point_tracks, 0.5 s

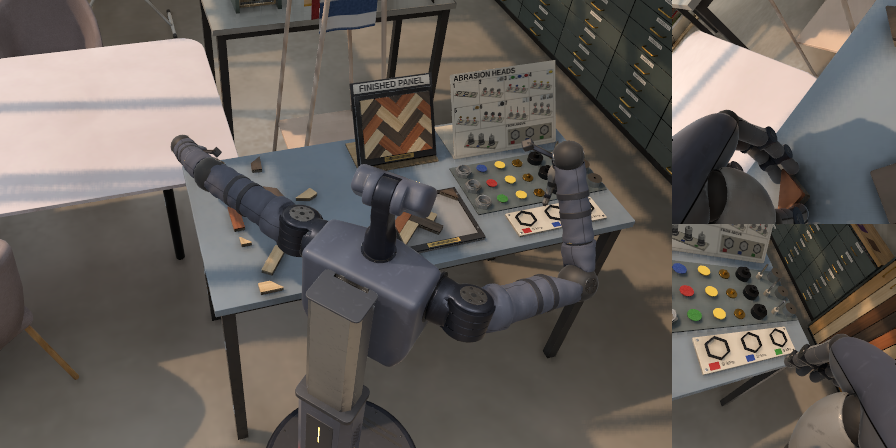R 581 -94 1757, -5 69 72, 52 -59 61, 96, tips 15 -12 123, 21 106 124, 4 106 125, -13 107 122, -28 104 102. L -459 -178 2246, -4 70 72, -10 71 -70, 25, tips 15 -27 125, 24 -67 126, 7 -67 126, -10 -40 66, -22 -39 59. Base. Camera 1530, 5 -69 -72
0: (565.4, 153.5, 1.671)
1: (544.9, 200.5, 1.722)
2: (558.8, 176.1, 1.792)
3: (0.015, -0.012, 0.123)
4: (0.021, 0.106, 0.124)
5: (0.004, 0.106, 0.125)
6: (-0.013, 0.107, 0.122)
7: (-0.028, 0.104, 0.102)
10: (197.2, 143.7, 2.160)
11: (199.4, 175.4, 2.230)
12: (202.5, 166.8, 2.262)
13: (0.015, -0.027, 0.125)
14: (0.024, -0.067, 0.126)
15: (0.007, -0.067, 0.126)
16: (-0.010, -0.040, 0.066)
17: (-0.022, -0.039, 0.059)
base: (0.000, 0.000, 0.000)

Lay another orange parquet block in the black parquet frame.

0: (565.4, 153.5, 1.671)
1: (544.9, 200.5, 1.722)
2: (558.9, 176.1, 1.792)
10: (197.3, 140.9, 2.151)
11: (200.1, 171.2, 2.228)
12: (201.9, 166.0, 2.247)
13: (0.015, -0.028, 0.124)
14: (0.023, -0.055, 0.125)
15: (0.007, -0.056, 0.125)
17: (-0.021, -0.039, 0.058)
